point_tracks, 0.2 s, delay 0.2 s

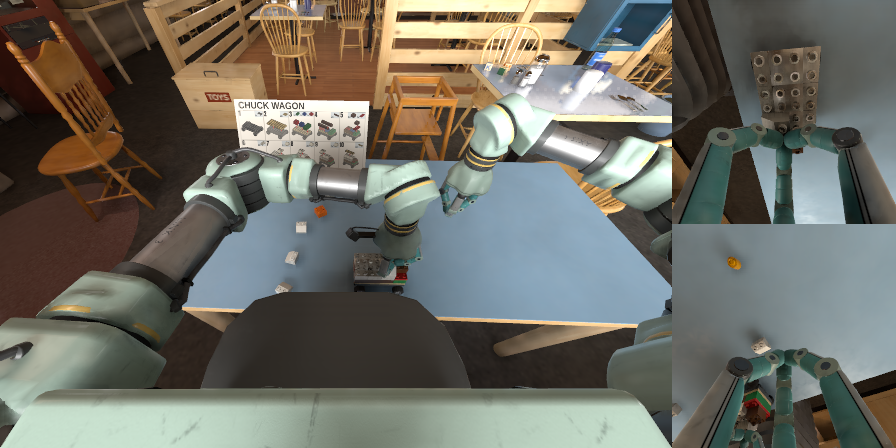R 301 -37 592, 0 62 79, 53 67 -53, 0, tips 0 -6 146, 5 3 146, -5 3 146. L 133 94 531, 10 62 78, -41 -68 60, 4, tips 0 9 132, 8 -5 132, -9 -5 133. Base. Head 0 52. Camera 1292, 0 -62 -79
0: (470.3, 173.1, 0.498)
1: (445.7, 206.7, 0.598)
2: (451.7, 211.6, 0.587)
3: (0.000, -0.006, 0.146)
4: (0.005, 0.003, 0.146)
5: (-0.005, 0.003, 0.146)
10: (397.1, 232.8, 0.438)
11: (388.4, 258.8, 0.538)
12: (394.0, 266.7, 0.524)
13: (0.000, 0.009, 0.132)
14: (0.008, -0.005, 0.132)
15: (-0.009, -0.005, 0.133)
base: (0.000, 0.000, 0.000)
head: (-0.001, 0.901)

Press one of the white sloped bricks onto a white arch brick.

0: (470.1, 173.2, 0.499)
1: (440.7, 202.8, 0.607)
2: (457.1, 215.9, 0.579)
3: (0.000, 0.019, 0.129)
4: (-0.024, -0.014, 0.120)
5: (0.025, -0.014, 0.120)
10: (397.4, 232.3, 0.437)
11: (387.7, 257.3, 0.539)
12: (395.0, 267.5, 0.520)
13: (0.000, 0.012, 0.132)
14: (0.011, -0.007, 0.132)
15: (-0.012, -0.007, 0.133)
head: (0.002, 0.900)
